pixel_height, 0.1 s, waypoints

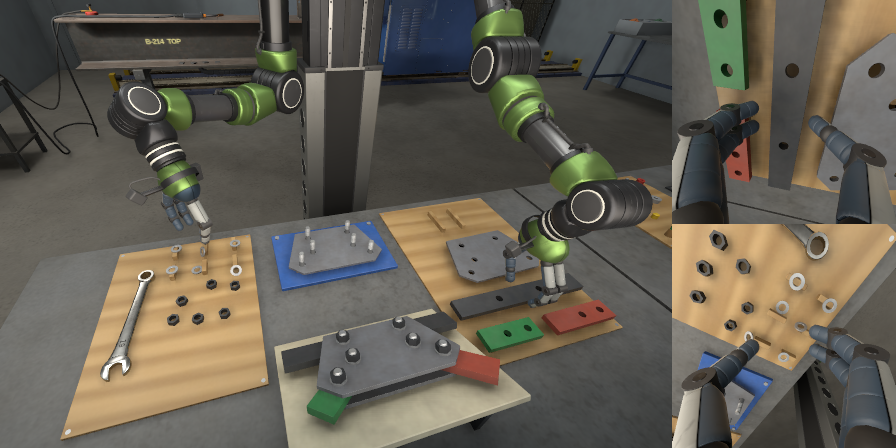R -277 430 496, 0 100 0, -78 0 62, 55, tips 0 -37 146, 12 35 146, -12 35 146. L 400 491 415, 4 99 -14, -27 15 95, 55, tips 0 37 146, 12 -35 146, -12 -35 146. Base. Camera 537, 2 63 77, 100 -4 0

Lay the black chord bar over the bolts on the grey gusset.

R192228107500499499499t500500500i500500501m500500500 L519293025499501499499i500500500m500500500 B500500500
